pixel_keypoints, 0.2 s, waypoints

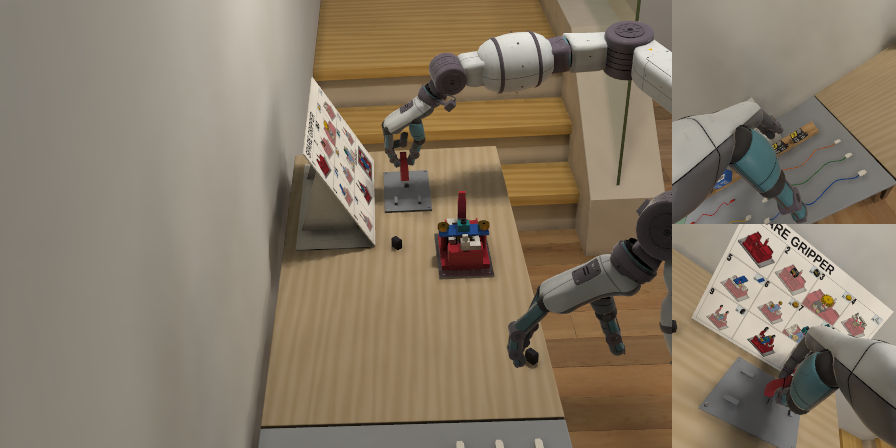R 173 -166 2367, 6 84 54, -100 4 6, 3, tips 20 40 153, 26 73 155, 8 54 83. L 339 180 1347, 7 84 54, 100 -5 -5, 119, tips 21 14 152, 30 -130 154, 6 -130 154. Base. Camera 1257, -7 -84 -54

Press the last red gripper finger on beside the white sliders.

R560342480565405481559406481t504521493i502479491m500500497 L735585500 B500500500
